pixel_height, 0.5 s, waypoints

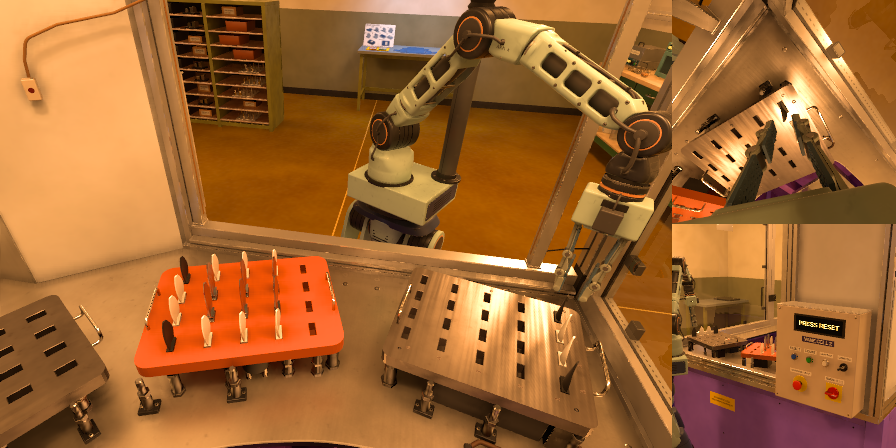R 453 454 519, -8 99 -9, 78 1 -62, 30. Base. Camera 637, 2 54 84, 100 -3 0

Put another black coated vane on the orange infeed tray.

R566297149500500499500 B500500500
